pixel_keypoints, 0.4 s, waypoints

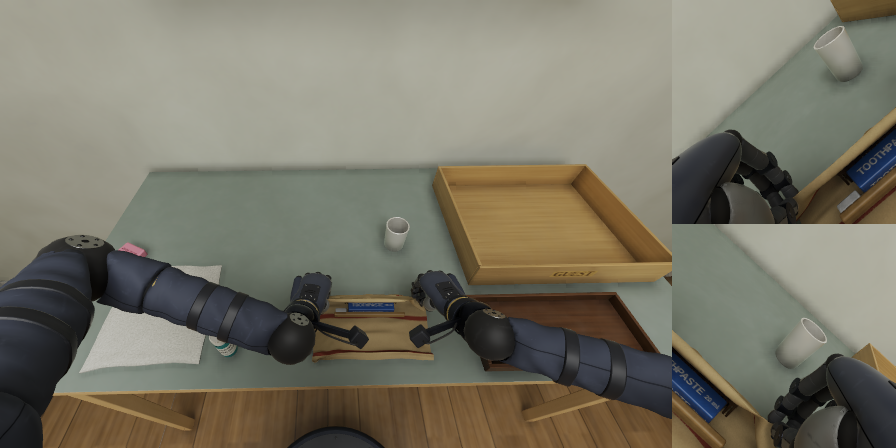R 192 171 659, -5 47 88, -19 -87 45, 0, tips 15 48 121, 22 58 126, 5 51 124, -13 49 122, -28 51 109. L -30 174 656, 4 47 88, -15 88 -46, 0, tips 16 -46 121, 21 -58 125, 5 -55 123, -12 -53 122, -27 -55 110. Base. Head 0 49. Camera 674, 0 -66 -75

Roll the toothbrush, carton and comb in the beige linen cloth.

R601614500583633505580621504t502513494i498485495m500499499r500500500l500500500 L480616500485638503487620506t501491496i499511496m500501499r500500500l500499500 B500500500
